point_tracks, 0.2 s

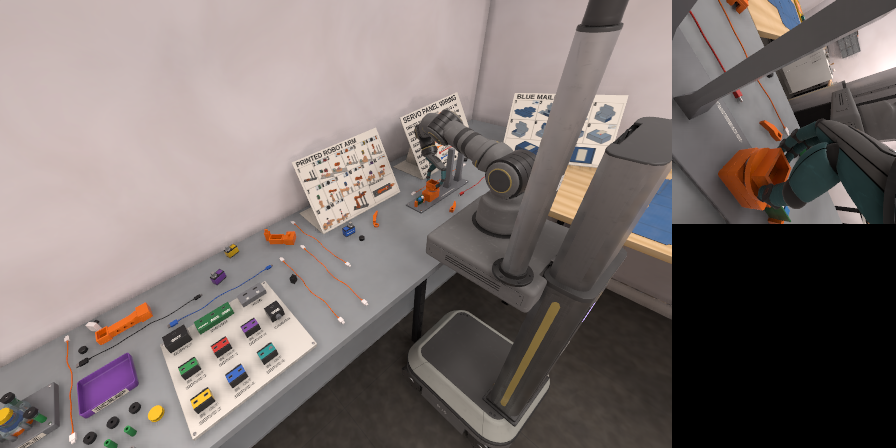R 407 -171 1280, -15 89 43, 62 43 -66, 36, tips 13 12 105, 20 60 106, 5 60 105. Base. Camera 785, -11 -78 -62
0: (441.5, 153.3, 1.228)
1: (427.4, 179.5, 1.298)
2: (438.5, 184.1, 1.262)
3: (0.013, 0.012, 0.105)
4: (0.020, 0.060, 0.106)
5: (0.005, 0.060, 0.105)
base: (0.000, 0.000, 0.000)

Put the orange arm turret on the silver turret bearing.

0: (441.5, 153.8, 1.229)
1: (428.8, 180.6, 1.295)
2: (437.0, 183.9, 1.268)
3: (0.015, 0.034, 0.100)
4: (0.019, 0.049, 0.103)
5: (0.005, 0.049, 0.101)
